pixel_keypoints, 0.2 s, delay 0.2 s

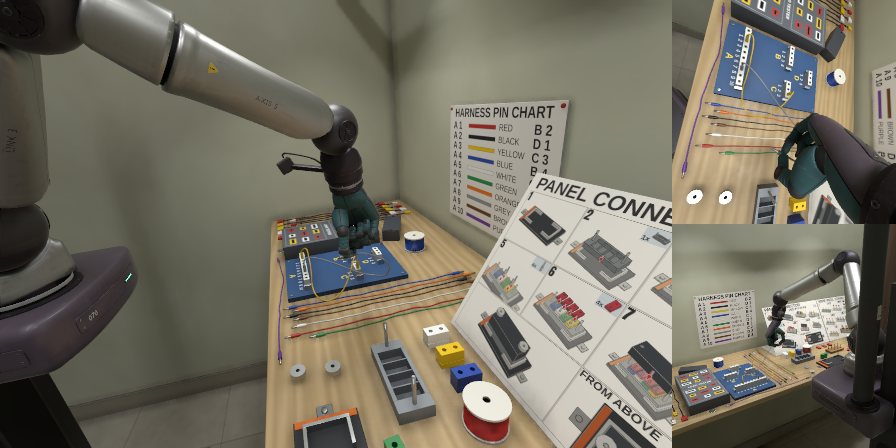R 25 68 584, 3 100 -9, 33 7 94, 0, tips 18 38 106, 19 54 108, 7 45 63, -10 43 56, -22 42 51. Base. Camera 405, -12 -93 -35

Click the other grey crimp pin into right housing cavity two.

R510448596512532578518532570t503514492i503487492m500500501r500499500l500500500 B500500500
